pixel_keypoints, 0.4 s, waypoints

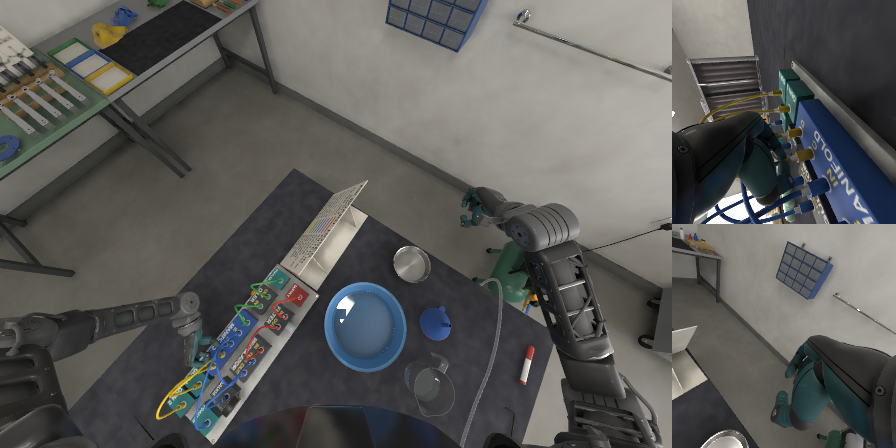R 348 -30 619, -16 32 93, 24 -90 35, 12, tips 17 28 107, 17 66 107, 7 44 74, -10 41 66. L -389 449 745, 75 56 35, 46 -83 32, 0, tips 18 -36 106, 19 -52 108, 6 -45 63, -10 -43 56. Base. Head 0 69. Camera 947, 0 -36 -93

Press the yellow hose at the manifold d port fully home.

R660454499623488501624477497t500500500i500500500m500500500r500500499 L348681498385696498381705498t501491496i502506495m500500502r500501504 B500500500
